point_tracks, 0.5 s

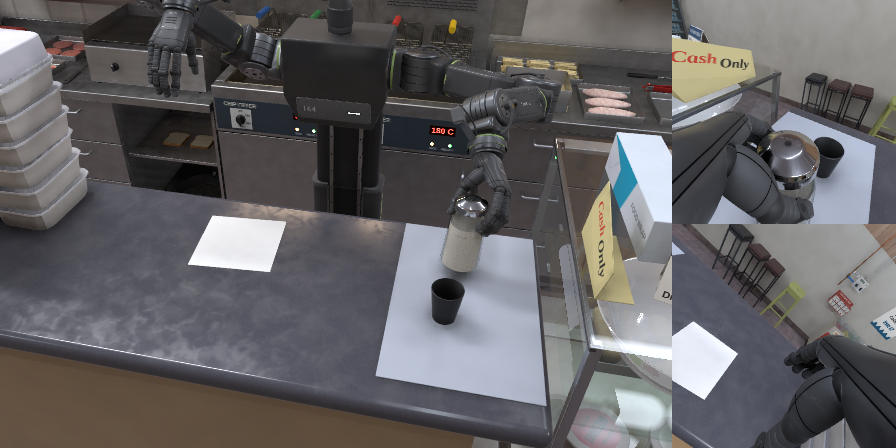R -273 -259 1055, -1 80 60, -21 59 -78, 81, tips 13 -10 103, 18 89 104, 3 89 105, -11 90 102, -24 88 86. L 217 -10 968, -57 82 8, -61 -48 63, 51, tips 13 -8 105, 18 -71 105, 3 -73 105, -11 -71 102, -23 -67 92. Camera 1900, 1 -80 -60
0: (172.3, 11.2, 0.983)
1: (194.2, 68.3, 1.094)
2: (171.0, 90.5, 1.015)
3: (0.013, -0.010, 0.103)
4: (0.018, 0.089, 0.104)
5: (0.003, 0.089, 0.105)
6: (-0.011, 0.090, 0.102)
7: (-0.024, 0.088, 0.086)
10: (509.3, 156.9, 0.959)
11: (450.7, 207.2, 0.990)
12: (483.2, 227.6, 0.946)
13: (0.013, -0.008, 0.105)
14: (0.018, -0.071, 0.105)
15: (0.003, -0.073, 0.105)
16: (-0.011, -0.071, 0.102)
17: (-0.023, -0.067, 0.092)

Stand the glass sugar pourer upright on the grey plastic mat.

0: (172.0, 11.1, 0.983)
1: (194.0, 68.3, 1.094)
2: (170.7, 90.3, 1.016)
10: (508.9, 159.8, 0.964)
11: (454.0, 212.0, 0.991)
12: (479.5, 228.1, 0.955)
13: (0.015, -0.039, 0.098)
14: (0.017, -0.053, 0.102)
15: (0.004, -0.063, 0.103)
16: (-0.011, -0.066, 0.102)
